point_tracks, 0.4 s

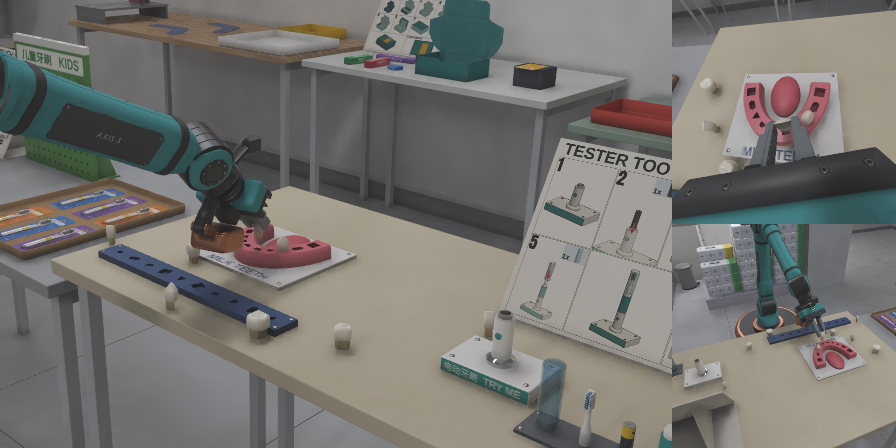R -139 -5 1499, 31 44 84, 90 15 -41, 21. Camera 1404, 2 -94 -34
0: (226.5, 187.5, 1.397)
1: (245.2, 218.3, 1.507)
2: (265.4, 221.9, 1.490)

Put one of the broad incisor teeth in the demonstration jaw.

0: (225.2, 196.2, 1.403)
1: (245.5, 225.5, 1.513)
2: (263.7, 228.8, 1.497)
